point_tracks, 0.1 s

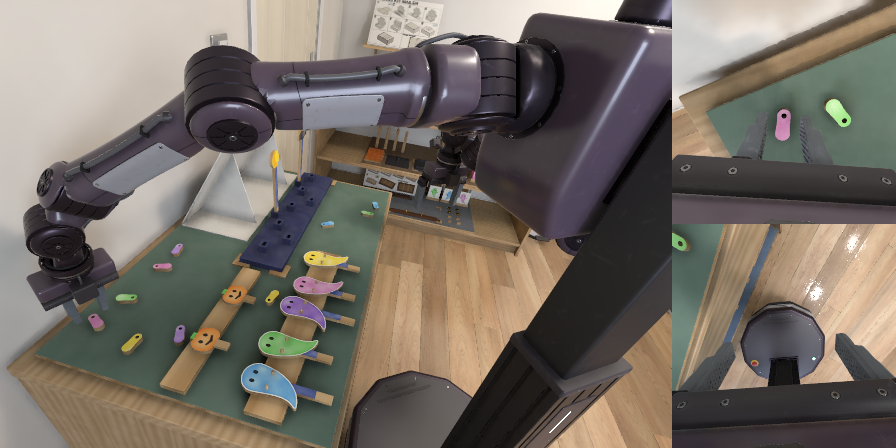R 283 -61 966, -11 82 57, 94 -10 33, 110. L -464 161 637, -22 73 64, 65 -38 66, 34. Base. Camera 1383, 11 -81 -57
0: (446.8, 163.2, 0.897)
1: (414.7, 203.7, 0.944)
2: (453.1, 199.9, 0.987)
10: (70.7, 267.2, 0.559)
11: (104.3, 300.8, 0.655)
12: (72.0, 316.6, 0.619)
base: (0.000, 0.000, 0.000)

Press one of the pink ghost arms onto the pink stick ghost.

0: (446.8, 163.3, 0.897)
1: (414.7, 203.7, 0.944)
2: (453.1, 200.0, 0.987)
10: (70.8, 267.5, 0.560)
11: (104.1, 301.2, 0.655)
12: (71.8, 316.9, 0.619)
